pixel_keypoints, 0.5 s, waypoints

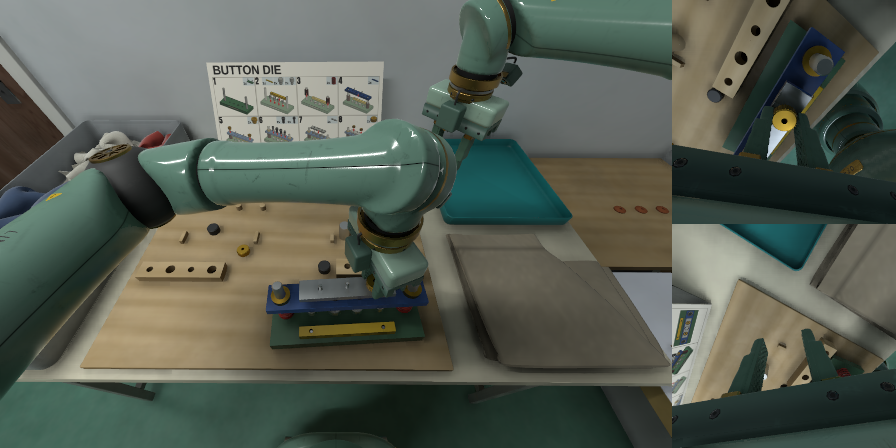R 200 -121 490, 0 64 77, 67 57 -48, 39. L 57 86 395, 0 64 77, 37 71 -59, 25. Base. Head 0 50. Camera 497, 0 -64 -77

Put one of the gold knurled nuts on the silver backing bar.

R631304500 L550510497540612482536557512 E500500
